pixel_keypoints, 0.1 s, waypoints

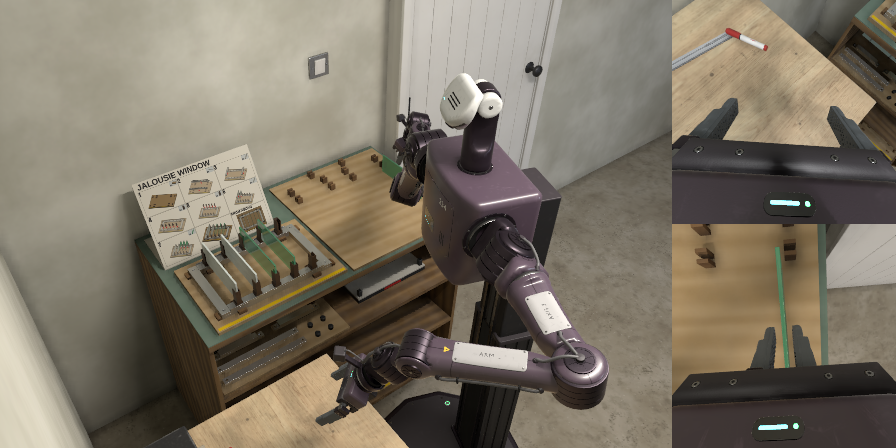R 250 -241 2363, -18 56 81, 82 -37 44, 20. L -13 380 1374, -60 50 62, 26 -61 74, 110. Base. Camera 1425, -2 -78 -63

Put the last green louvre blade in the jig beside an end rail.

R574372500561406500569401500 L527728500501721500485794500 B500500500
